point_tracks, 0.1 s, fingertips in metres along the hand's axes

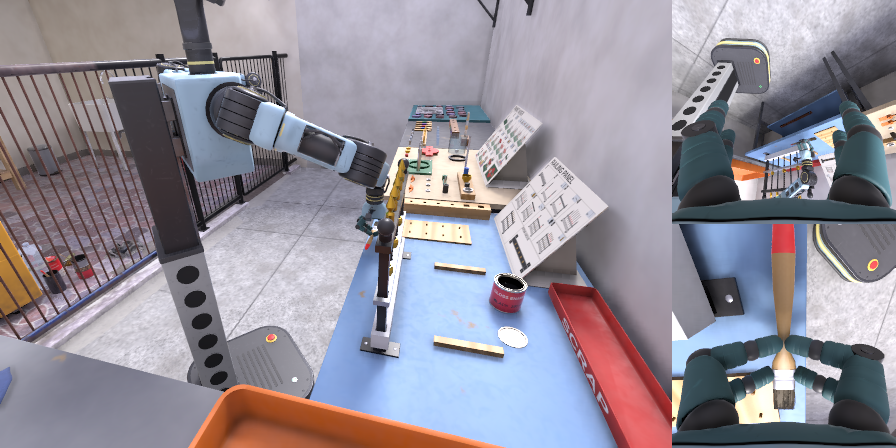R 134 42 1152, 3 88 47, -94 -13 31, 1, tips 19 -8 107, 19 8 107, -19 17 108, -19 -17 108. L -300 -376 1389, 23 96 15, 84 -28 47, 112, tips 18 66 131, 19 -66 131, -19 -66 131, -19 66 131. Base. Camera 618, -3 -88 -47
0: (373.6, 204.1, 1.095)
1: (375.7, 235.3, 1.148)
2: (370.0, 234.5, 1.155)
3 thumb: (0.019, -0.008, 0.107)
4 index: (0.019, 0.008, 0.107)
5 middle: (-0.019, 0.017, 0.108)
6 ring: (-0.019, -0.017, 0.108)
10: (257.4, 106.5, 1.371)
11: (279.1, 132.8, 1.420)
12: (250.1, 137.4, 1.359)
13 thumb: (0.018, 0.066, 0.131)
14 index: (0.019, -0.066, 0.131)
15 middle: (-0.019, -0.066, 0.131)
16 ring: (-0.019, 0.066, 0.131)
base: (0.000, 0.000, 0.000)

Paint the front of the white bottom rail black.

0: (370.6, 206.3, 1.072)
1: (372.0, 238.6, 1.123)
2: (367.0, 237.0, 1.133)
3 thumb: (0.019, 0.001, 0.099)
4 index: (0.019, -0.005, 0.095)
5 middle: (-0.019, 0.000, 0.094)
6 ring: (-0.019, 0.001, 0.094)
10: (257.4, 106.5, 1.371)
11: (279.1, 132.7, 1.420)
12: (250.1, 137.4, 1.359)
